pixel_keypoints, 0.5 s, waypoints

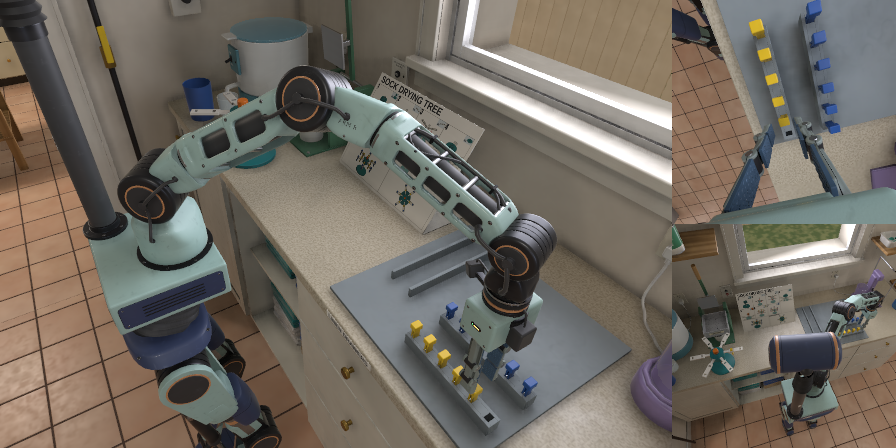R 238 247 771, 1 78 63, 86 -32 39, 36. Base. Camera 793, 0 -78 -63

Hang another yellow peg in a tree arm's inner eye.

R654671529 B500500500
